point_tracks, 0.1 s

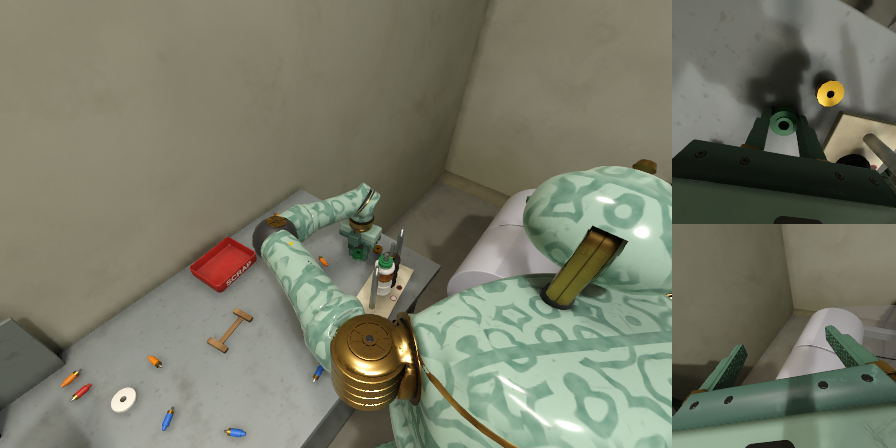R 579 -59 914, 10 -40 91, 99 6 -9, 110. L 68 89 1035, -1 72 69, 86 36 -37, 35. Base. Camera 1594, 1 -72 -69
0: (577.2, 218.3, 0.804)
1: (527.3, 199.6, 0.919)
2: (578.6, 202.2, 0.908)
10: (359.8, 224.0, 0.952)
11: (365.5, 256.3, 1.025)
12: (349.5, 249.2, 1.045)
base: (0.000, 0.000, 0.000)

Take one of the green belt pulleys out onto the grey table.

0: (576.9, 218.4, 0.805)
1: (527.1, 199.6, 0.920)
2: (578.4, 202.1, 0.908)
10: (359.8, 224.7, 0.954)
11: (367.9, 258.0, 1.024)
12: (347.2, 248.8, 1.049)
